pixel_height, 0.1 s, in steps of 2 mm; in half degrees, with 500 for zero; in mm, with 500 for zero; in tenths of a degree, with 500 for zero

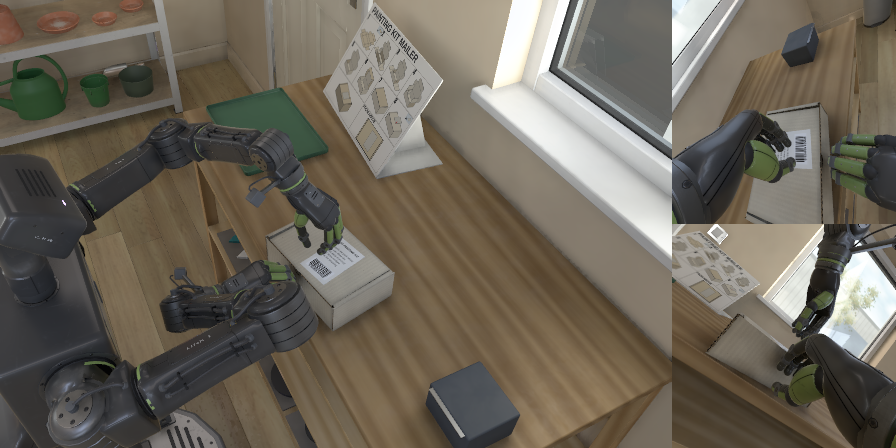R -91 1000 813, 67 67 32, 57 -74 35, 18, tips 15 30 125, 21 63 125, 4 63 125, -13 63 121, -27 65 109. L -23 911 845, -5 100 2, -92 -5 38, 16, tips 15 -31 124, 21 -62 125, 4 -63 125, -13 -63 122, -28 -65 109. Base. Camera 1843, 2 71 70, 100 -2 0

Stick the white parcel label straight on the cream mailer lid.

R281284422500500500501t500500500i500500500m500500499l500500500 L314244466500500500501t500500500i500500500m500499501l500500500 B500500500
